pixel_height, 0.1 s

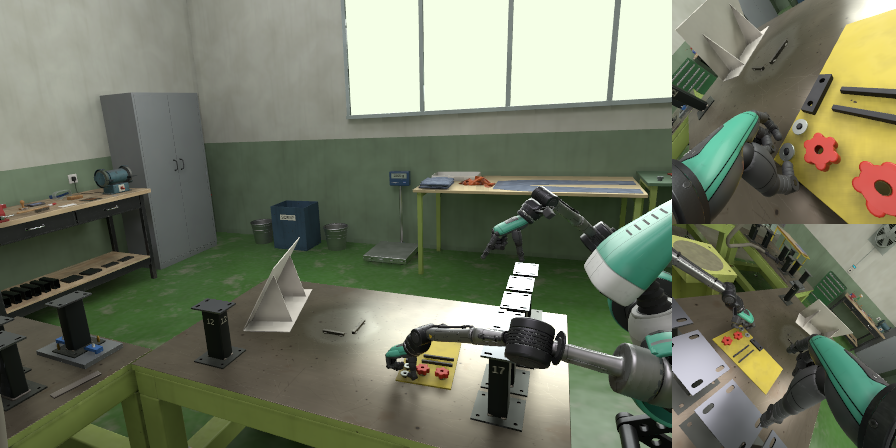R 499 487 1348, -11 99 1, -99 -11 10, 72, tips 15 -12 123, 15 106 124, 6 43 74, -10 40 66, -21 39 60. L 162 823 1246, -2 100 3, 56 3 -83, 22, tips 17 -22 106, 17 -73 107, 6 -44 74, -10 -40 66, -21 -39 60. Base. Camera 836, -2 25 97, 100 6 0

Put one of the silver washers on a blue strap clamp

R501256349 L403374011500500500499t500500500m500501500 B500500500
